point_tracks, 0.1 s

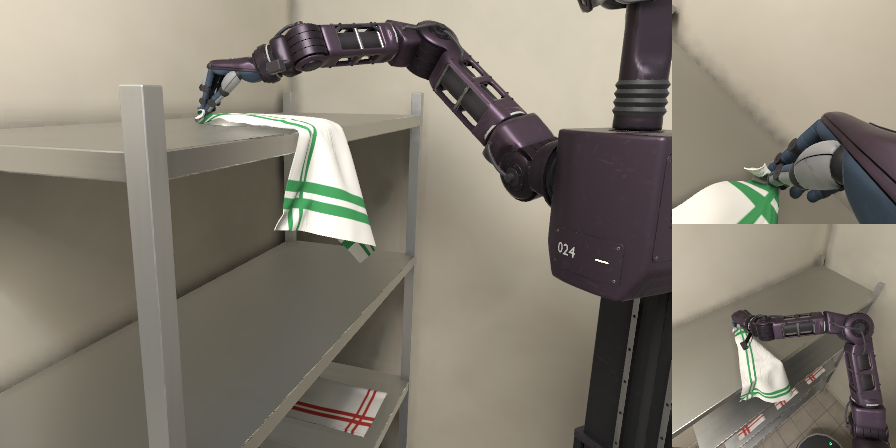R -225 -205 938, -52 80 28, -83 -55 3, 0, tips 14 37 105, 18 46 107, 3 40 106, -10 38 102, -23 40 92. Camera 1552, 1 -97 -23
0: (238.9, 44.5, 0.904)
1: (211.3, 109.2, 0.938)
2: (201.9, 103.0, 0.938)
3: (0.014, 0.037, 0.105)
4: (0.018, 0.046, 0.107)
5: (0.003, 0.040, 0.106)
6: (-0.010, 0.038, 0.102)
7: (-0.023, 0.040, 0.092)

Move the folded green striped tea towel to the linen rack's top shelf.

0: (224.8, 46.8, 0.919)
1: (196.7, 109.3, 0.954)
2: (187.6, 102.9, 0.955)
3: (0.019, 0.080, 0.077)
4: (0.015, 0.018, 0.092)
5: (0.005, 0.027, 0.098)
6: (-0.010, 0.039, 0.102)
